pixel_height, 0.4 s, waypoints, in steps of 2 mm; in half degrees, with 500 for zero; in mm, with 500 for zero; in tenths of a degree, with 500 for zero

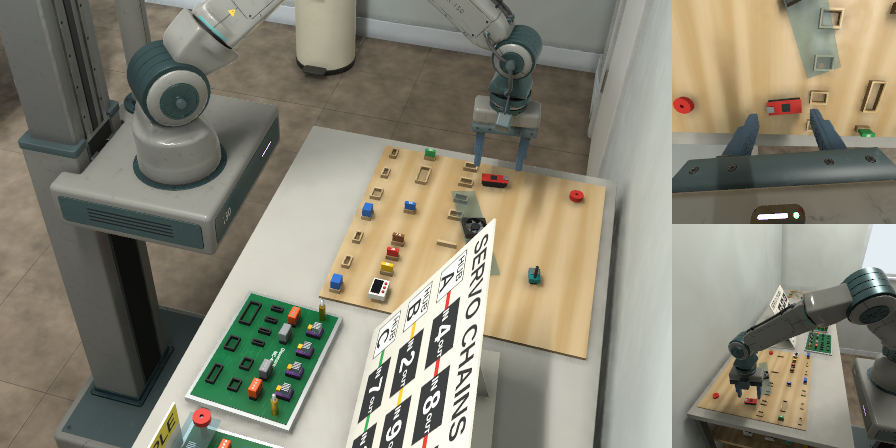R 297 923 1191, 0 100 1, -98 0 19, 63. Base. Camera 1835, 0 67 74, 100 0 0

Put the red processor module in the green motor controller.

R495176438499499500500 B500500500
